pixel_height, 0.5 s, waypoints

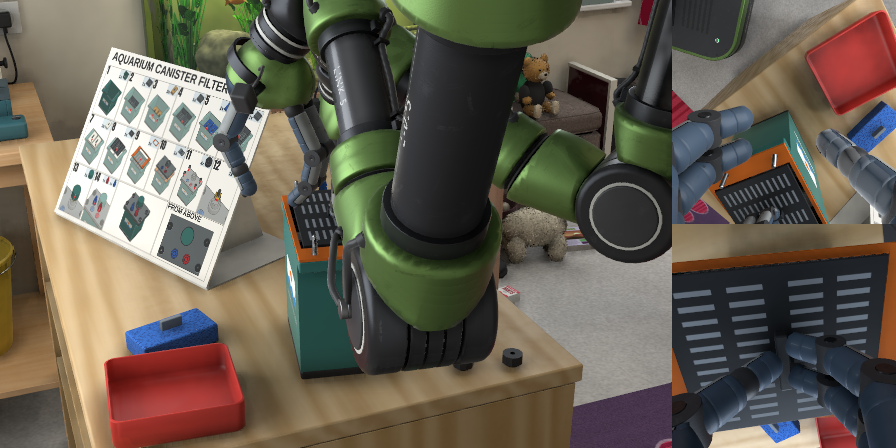R 2 470 1134, 0 100 0, 16 0 -99, 2, tips 0 -10 144, 12 9 146, -12 9 146. L -70 376 956, -1 100 0, -93 0 36, 40, tips 0 30 146, 12 -28 146, -12 -28 147. Base. Camera 672, -1 40 92, 100 2 0

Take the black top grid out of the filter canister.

R347187221500500500498t500519490i500482492m500482491 L273184296500500500501t500500500i500499500m500499500 B500500500
